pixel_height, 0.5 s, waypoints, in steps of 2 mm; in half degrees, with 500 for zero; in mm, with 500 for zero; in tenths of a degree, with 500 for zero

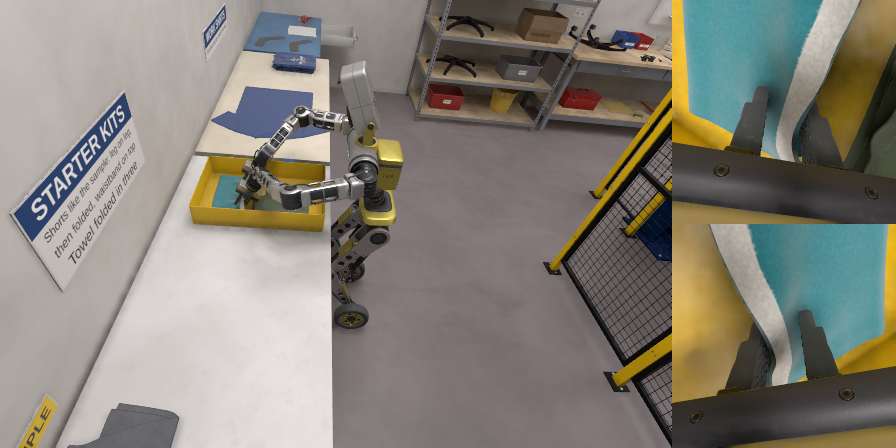R -329 1175 1487, -49 87 1, -87 -49 -1, 26. L -329 1175 1333, -50 87 0, 87 50 1, 26. Base. Camera 2010, 7 68 73, 99 -11 0

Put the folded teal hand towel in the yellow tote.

R249179429500500497505 L244199429500500496505 B500500500
